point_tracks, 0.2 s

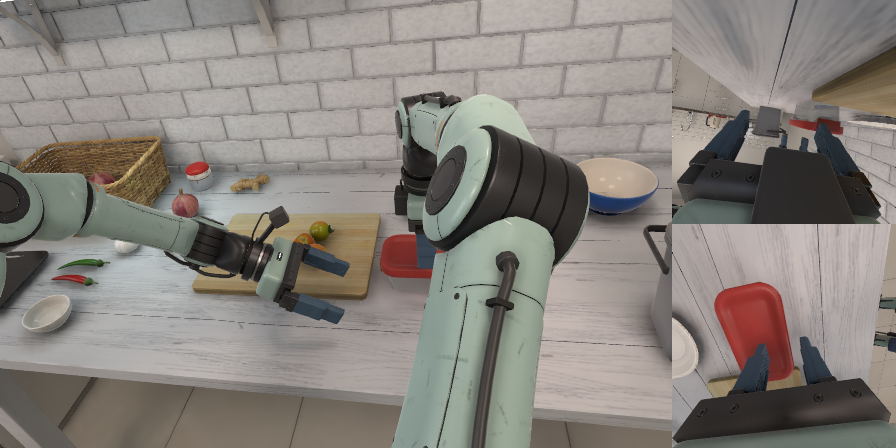R 147 41 735, 13 79 59, -19 61 -77, 44. L 2 107 744, 92 36 16, 10 -61 79, 94. Camera 594, -14 -79 -59
0: (425.2, 185.5, 0.664)
1: (427.3, 236.1, 0.760)
2: (425.9, 262.2, 0.710)
10: (266.3, 263.5, 0.725)
11: (339.6, 265.1, 0.789)
12: (332.7, 315.9, 0.699)

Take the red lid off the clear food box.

0: (426.7, 195.2, 0.671)
1: (428.5, 246.3, 0.762)
2: (427.4, 268.2, 0.721)
10: (266.3, 263.4, 0.724)
11: (339.6, 265.0, 0.788)
12: (332.7, 315.9, 0.698)
